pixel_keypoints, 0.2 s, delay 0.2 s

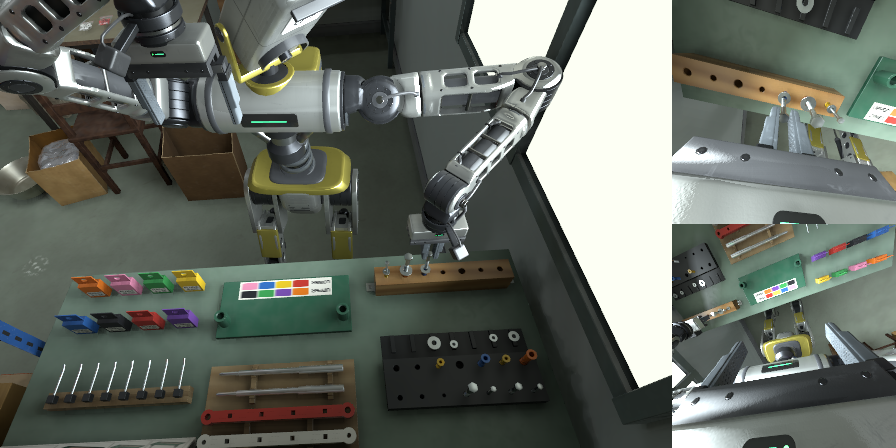R -206 -162 552, 6 59 81, -100 -2 9, 110. L 211 65 840, 7 59 81, -100 7 3, 14. Base. Camera 881, -6 -59 -81

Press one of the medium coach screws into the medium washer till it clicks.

R324214500 L599496504587543503596543504 B500500500
